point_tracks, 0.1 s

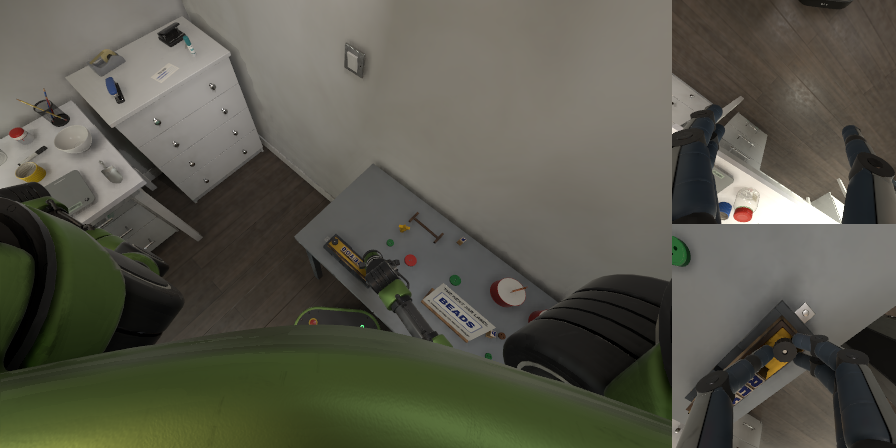R 122 176 971, 1 40 92, 15 91 -40, 20, tips 0 -19 145, 12 18 147, -12 17 146. L -721 99 790, 0 39 92, -8 92 -39, 126, tips 0 75 145, 12 -74 147, -12 -74 147. Base. Camera 1029, 0 -39 -92
0: (372.5, 262.7, 0.861)
1: (367.5, 266.1, 0.979)
2: (369.6, 276.8, 0.963)
3: (0.000, -0.019, 0.145)
4: (0.012, 0.018, 0.147)
5: (-0.012, 0.017, 0.146)
10: (51.6, 243.5, 0.679)
11: (80.2, 281.3, 0.761)
12: (101.5, 233.5, 0.818)
13: (0.000, 0.075, 0.145)
14: (0.012, -0.074, 0.147)
15: (-0.012, -0.074, 0.147)
base: (0.000, 0.000, 0.000)

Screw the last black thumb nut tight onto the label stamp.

0: (372.7, 262.8, 0.861)
1: (368.4, 268.4, 0.976)
2: (368.7, 274.3, 0.967)
3: (0.000, -0.008, 0.140)
4: (0.012, 0.007, 0.143)
5: (-0.012, 0.008, 0.143)
10: (51.6, 243.6, 0.679)
11: (80.2, 281.3, 0.761)
12: (101.5, 233.5, 0.818)
